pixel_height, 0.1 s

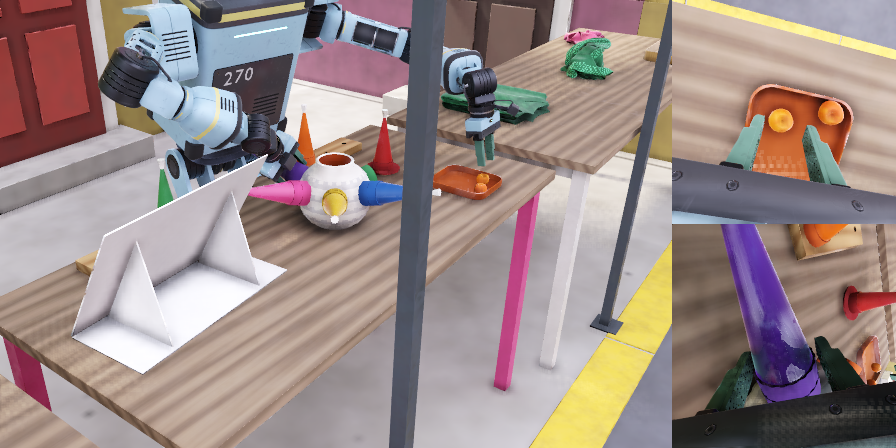R -104 700 1620, 37 72 58, 51 -68 52, 66. L 411 714 1760, 16 98 -11, -60 1 -80, 43. Base. Camera 797, 0 46 89, 100 0 0

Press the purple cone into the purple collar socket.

R293173097500500500514 L483163067500500500496 B500500500
